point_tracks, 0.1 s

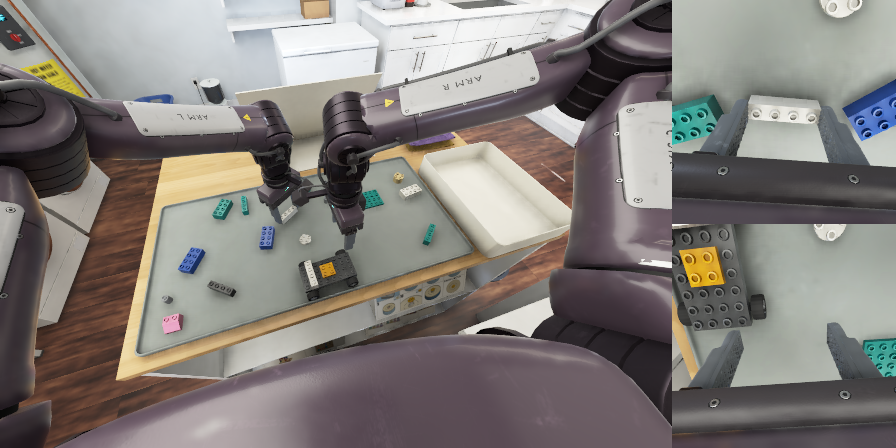R 15 17 549, 0 59 81, -33 -77 55, 75. L -142 -37 650, 0 58 81, -59 65 -47, 62. Base. Head -12 54. Camera 539, 0 -58 -81
0: (342.8, 196.7, 0.452)
1: (348.3, 246.1, 0.523)
2: (334.9, 215.5, 0.575)
10: (277.6, 179.5, 0.552)
11: (275.9, 219.4, 0.630)
12: (295.6, 201.5, 0.669)
base: (0.000, 0.000, 0.000)
head: (-0.212, 0.942)

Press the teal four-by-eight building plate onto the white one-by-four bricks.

0: (350.8, 182.1, 0.487)
1: (355.1, 230.6, 0.557)
2: (341.6, 202.0, 0.612)
10: (278.9, 175.6, 0.529)
11: (279.5, 217.0, 0.607)
12: (295.2, 199.7, 0.644)
